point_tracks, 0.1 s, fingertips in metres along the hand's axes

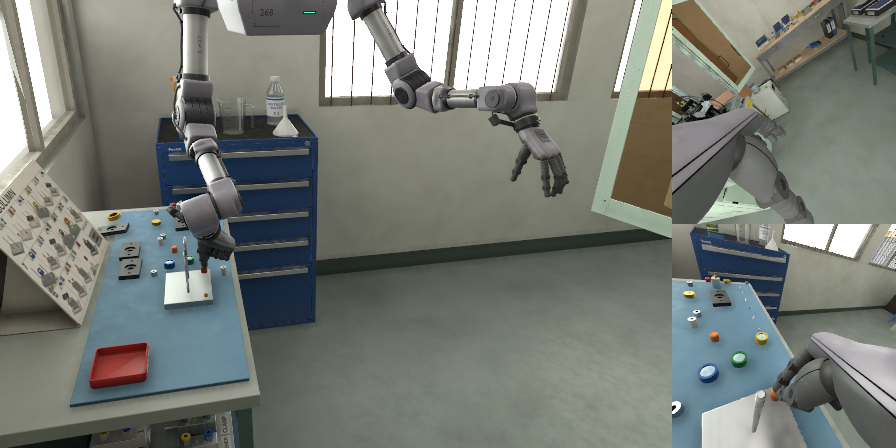R -333 97 1344, -37 80 48, 48 -28 83, 0, tips 12 43 124, 20 48 125, 5 44 65, -12 41 57, -27 39 53. L 489 -99 1321, -3 91 41, -49 -37 79, 96, tips 15 12 123, 26 -105 124, 5 -106 125, -16 -106 122, -40 -102 103. Base. Camera 703, 3 -91 -41
0: (216.4, 223.3, 1.287)
1: (201.5, 262.3, 1.336)
2: (206.9, 259.6, 1.353)
3 thumb: (0.012, 0.043, 0.124)
4 index: (0.020, 0.048, 0.125)
5 middle: (0.005, 0.044, 0.065)
6 ring: (-0.012, 0.041, 0.057)
7 little: (-0.027, 0.039, 0.053)
10: (539.7, 136.3, 1.272)
11: (513.1, 176.3, 1.367)
12: (549.6, 190.8, 1.276)
13 thumb: (0.015, 0.012, 0.123)
14 index: (0.026, -0.105, 0.124)
15 middle: (0.005, -0.106, 0.125)
16 ring: (-0.016, -0.106, 0.122)
17 little: (-0.040, -0.102, 0.103)
base: (0.000, 0.000, 0.000)

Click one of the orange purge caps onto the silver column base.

0: (216.3, 223.1, 1.287)
1: (201.5, 262.3, 1.336)
2: (206.9, 259.7, 1.353)
3 thumb: (0.017, 0.059, 0.118)
4 index: (0.019, 0.033, 0.118)
5 middle: (0.005, 0.044, 0.063)
6 ring: (-0.012, 0.042, 0.056)
7 little: (-0.027, 0.039, 0.051)
10: (539.8, 136.2, 1.272)
11: (513.2, 176.3, 1.367)
12: (549.7, 190.7, 1.276)
